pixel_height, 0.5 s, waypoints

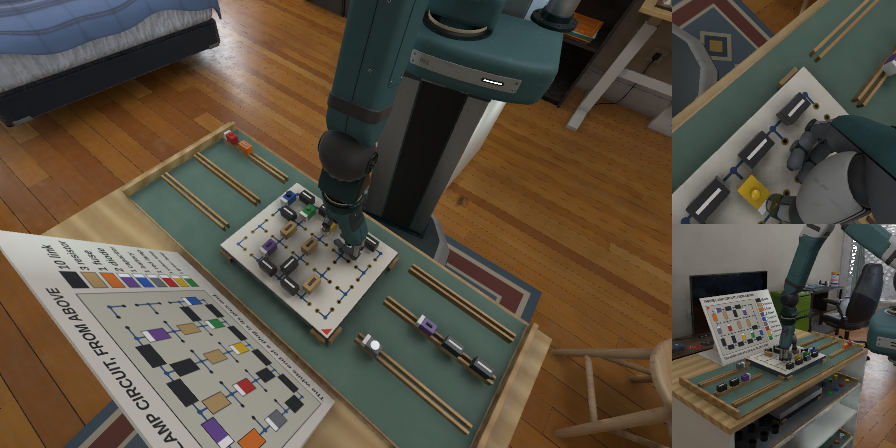R 14 529 348, -48 80 36, 63 60 -49, 15, tips 14 45 122, 23 74 99, 5 75 104. Base. Camera 599, 4 83 56, 100 -5 0

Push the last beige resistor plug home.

R327229062500500500499t503500500i500501500m500499500 B500500500
